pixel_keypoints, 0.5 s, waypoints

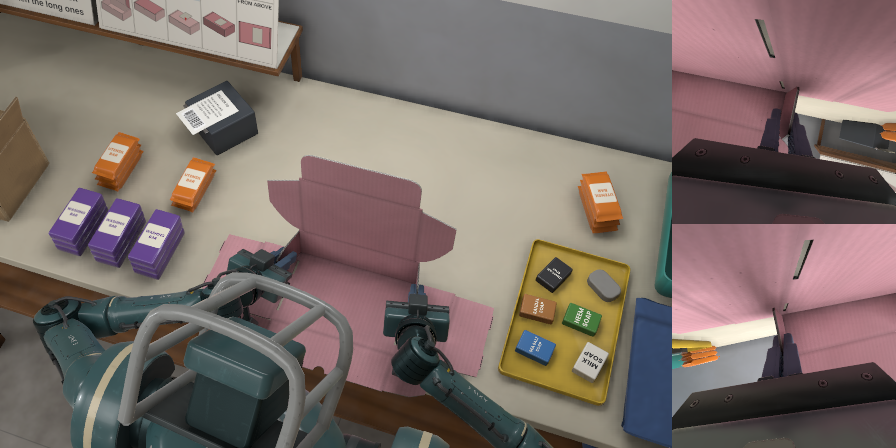R 151 126 1421, 11 -45 88, -99 -9 8, 2. L -96 62 1476, 47 -35 81, -85 -40 33, 12. Base. Camera 1305, -3 -56 -83

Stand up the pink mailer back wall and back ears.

R577655502583602503574600502 L421578494443543501460553500 B500500500
